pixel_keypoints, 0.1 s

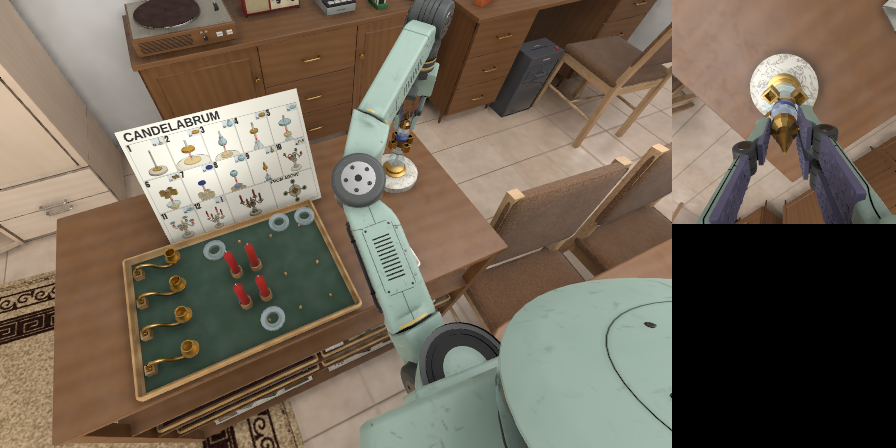R 179 -266 843, -2 55 84, -95 -26 15, 25. Base. Camera 763, 2 -55 -83

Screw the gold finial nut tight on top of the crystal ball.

R579280500575346501561341499 B500500500
